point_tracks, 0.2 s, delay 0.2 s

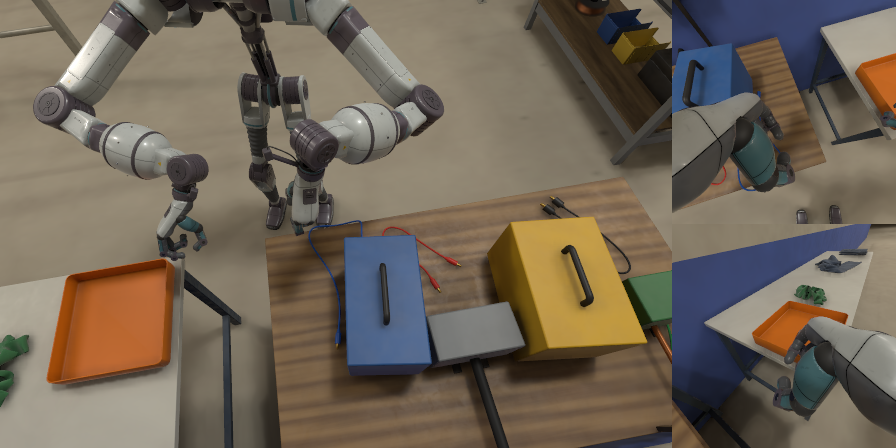R -427 88 1088, 33 80 50, -89 44 -10, 13, tips 24 34 134, 26 82 135, 9 54 92. L -119 -35 1003, -34 11 93, -21 -98 4, 13, tips 24 -34 133, 26 -82 135, 9 -54 93. Base. Camera 1148, -6 -47 -88
0: (167.4, 219.9, 1.028)
1: (195.4, 250.2, 1.089)
2: (184.8, 255.2, 1.086)
3: (0.024, 0.034, 0.134)
4: (0.026, 0.082, 0.135)
5: (0.009, 0.054, 0.092)
10: (302.7, 203.2, 0.891)
11: (290.0, 204.2, 1.003)
12: (292.5, 216.1, 1.002)
13: (0.024, -0.034, 0.133)
14: (0.026, -0.082, 0.135)
15: (0.009, -0.054, 0.093)
base: (0.000, 0.000, 0.000)

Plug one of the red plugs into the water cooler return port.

0: (167.5, 219.7, 1.028)
1: (195.4, 250.0, 1.089)
2: (185.0, 255.0, 1.086)
3: (0.025, 0.033, 0.133)
4: (0.026, 0.081, 0.136)
5: (0.009, 0.054, 0.093)
10: (303.2, 202.9, 0.891)
11: (290.4, 204.0, 1.003)
12: (292.8, 215.8, 1.002)
14: (0.026, -0.083, 0.135)
base: (-0.015, 0.047, -0.002)
